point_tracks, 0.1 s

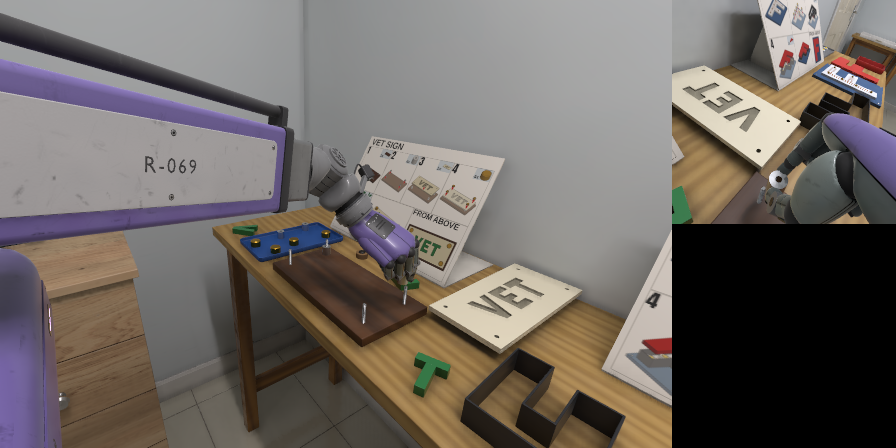R 117 87 619, 23 76 61, 75 26 -61, 0, tips 16 35 121, 15 64 122, 7 33 70, -8 29 64, -17 31 57. Base. Camera 391, 2 -93 -36
0: (391.5, 220.3, 0.547)
1: (395.7, 270.0, 0.625)
2: (405.4, 273.9, 0.613)
3: (0.016, 0.035, 0.121)
4: (0.015, 0.064, 0.122)
5: (0.007, 0.033, 0.070)
6: (-0.008, 0.029, 0.064)
7: (-0.017, 0.031, 0.057)
base: (0.000, 0.000, 0.000)

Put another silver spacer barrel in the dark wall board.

0: (393.1, 222.0, 0.553)
1: (397.6, 271.1, 0.632)
2: (407.3, 274.8, 0.620)
3: (0.018, 0.046, 0.117)
4: (0.017, 0.053, 0.119)
5: (0.007, 0.033, 0.069)
6: (-0.008, 0.029, 0.063)
